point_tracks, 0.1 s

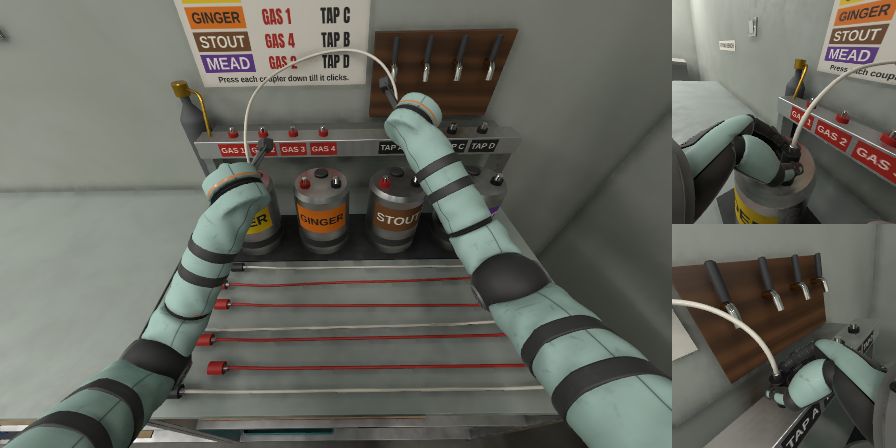R 139 -247 600, -40 -18 90, 88 -36 32, 14, tips 15 25 104, 18 51 105, 4 53 104. L -182 -107 539, 26 -15 95, 94 26 -21, 15, tips 16 -25 104, 17 -53 105, 3 -52 104. Base. Head 0 32. Camera 533, -2 -70 -71
0: (429.3, 109.4, 0.492)
1: (386.9, 122.5, 0.595)
2: (398.1, 119.2, 0.606)
3: (0.015, 0.025, 0.104)
4: (0.018, 0.051, 0.105)
5: (0.004, 0.053, 0.104)
10: (210.5, 171.1, 0.425)
11: (258.3, 175.6, 0.535)
12: (244.4, 172.1, 0.543)
13: (0.016, -0.025, 0.104)
14: (0.017, -0.053, 0.105)
15: (0.003, -0.052, 0.104)
base: (0.000, 0.000, 0.000)
head: (-0.001, 0.557)

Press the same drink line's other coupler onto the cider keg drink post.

0: (429.3, 108.8, 0.492)
1: (389.2, 121.2, 0.597)
2: (395.8, 119.3, 0.603)
3: (0.020, 0.062, 0.083)
4: (0.016, 0.027, 0.093)
5: (0.004, 0.041, 0.100)
10: (211.9, 173.8, 0.431)
11: (255.9, 177.1, 0.543)
12: (247.9, 175.1, 0.547)
13: (0.016, -0.061, 0.085)
14: (0.016, -0.032, 0.095)
15: (0.004, -0.040, 0.099)
